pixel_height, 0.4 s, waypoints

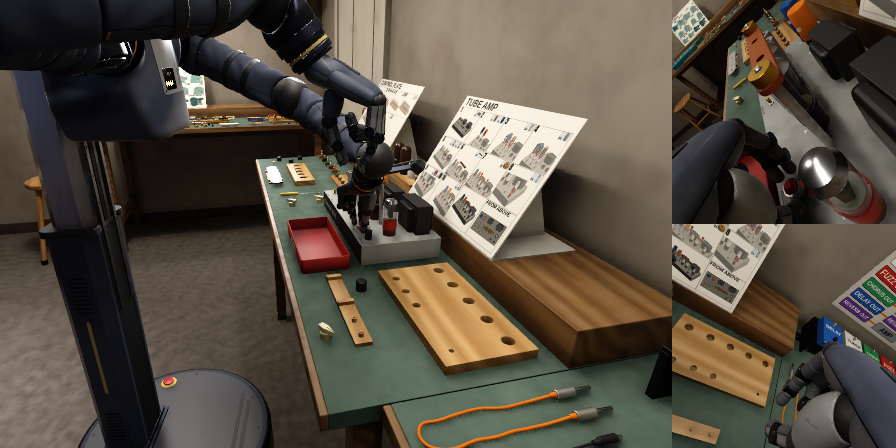R 25 139 586, 0 100 0, 100 0 6, 6, tips 15 32 124, 15 62 125, 6 43 74, -10 40 66, -21 39 60. L 58 379 920, -3 99 10, 25 10 -96, 24, tips 15 -28 124, 23 -67 125, 6 -66 125, -10 -40 66, -21 -39 59. Base. Camera 450, 0 38 92, 100 0 0

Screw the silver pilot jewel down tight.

R353154311500500500501t500500500i500500500m500500500r500500500l500500500 L360222071500499500490t500496500i500506500m500506500r500500500l500500500 B500500500
